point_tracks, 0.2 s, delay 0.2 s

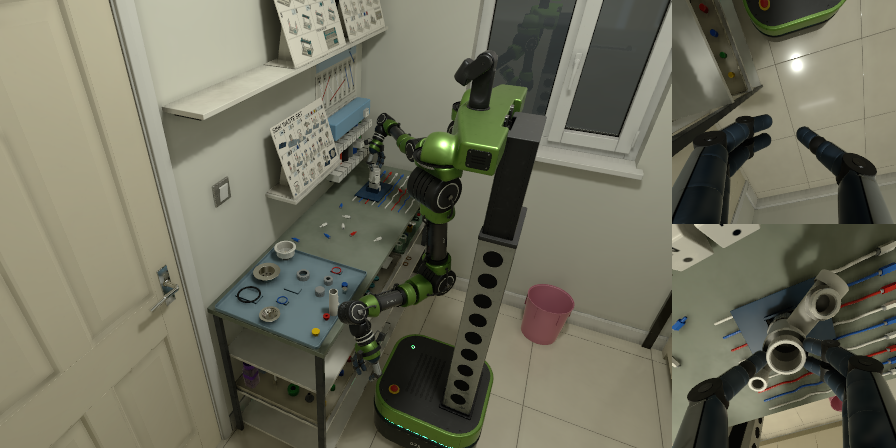R 205 -300 2325, 0 83 56, 69 -40 61, 38, tips 0 -26 146, 12 29 147, -12 28 147. L 100 488 1453, 0 83 55, 68 40 -61, 26, tips 0 22 146, 12 -21 146, -12 -21 146. Base. Camera 1980, 0 -83 -56
0: (375.3, 144.4, 2.259)
1: (370.6, 167.5, 2.308)
2: (377.5, 163.9, 2.343)
3: (0.000, -0.026, 0.146)
4: (0.012, 0.029, 0.147)
5: (-0.012, 0.028, 0.147)
10: (366.9, 347.4, 1.386)
11: (370.6, 376.5, 1.439)
12: (360.4, 367.9, 1.467)
13: (0.000, 0.022, 0.146)
14: (0.012, -0.021, 0.146)
15: (-0.012, -0.021, 0.146)
base: (0.000, 0.000, 0.000)

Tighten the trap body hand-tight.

0: (374.9, 144.5, 2.260)
1: (370.0, 165.9, 2.326)
2: (377.7, 165.6, 2.328)
3: (0.000, -0.018, 0.143)
4: (0.012, 0.021, 0.146)
5: (-0.012, 0.021, 0.146)
10: (366.8, 347.4, 1.386)
11: (370.5, 376.5, 1.439)
12: (360.3, 368.0, 1.467)
